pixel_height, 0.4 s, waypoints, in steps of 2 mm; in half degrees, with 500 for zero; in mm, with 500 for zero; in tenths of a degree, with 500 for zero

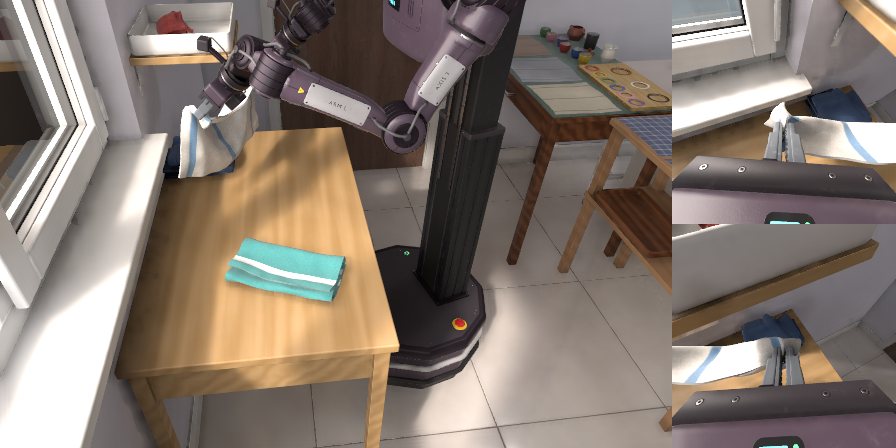R -204 522 1309, -72 66 21, 28 0 96, 5. L -299 522 1028, -67 71 22, 32 0 95, 4. Base. Camera 1577, 0 64 77, 100 0 0

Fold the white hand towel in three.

R265075511498502494502 L209125512499500496496 B500500500
